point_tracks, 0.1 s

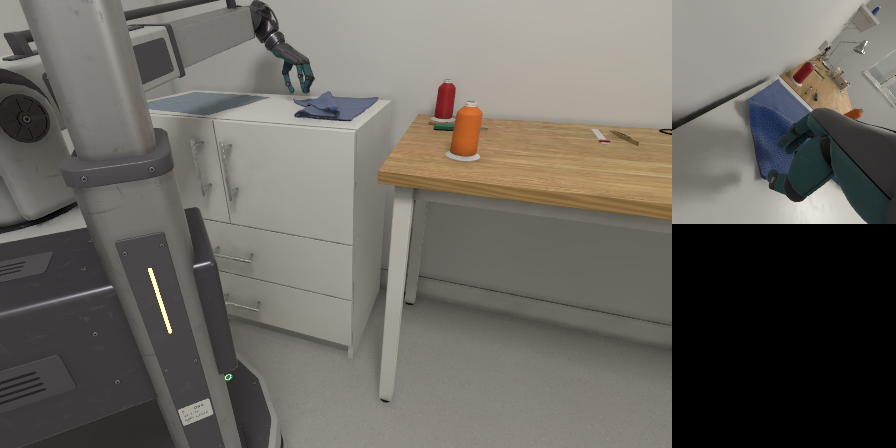R -117 -433 1130, 3 88 47, 97 8 -22, 34, tips 15 23 122, 21 73 123, 4 72 123, -13 73 119, -28 74 108. Camera 1013, -1 -87 -49
0: (295.4, 45.5, 1.074)
1: (290.4, 87.5, 1.136)
2: (306.5, 87.5, 1.124)
3: (0.015, 0.023, 0.122)
4: (0.021, 0.073, 0.123)
5: (0.004, 0.072, 0.123)
6: (-0.013, 0.073, 0.119)
7: (-0.028, 0.074, 0.108)

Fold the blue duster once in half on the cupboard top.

0: (295.8, 53.5, 1.084)
1: (290.9, 94.7, 1.146)
2: (306.9, 94.8, 1.134)
3: (0.015, 0.023, 0.121)
5: (0.004, 0.072, 0.122)
7: (-0.027, 0.074, 0.108)
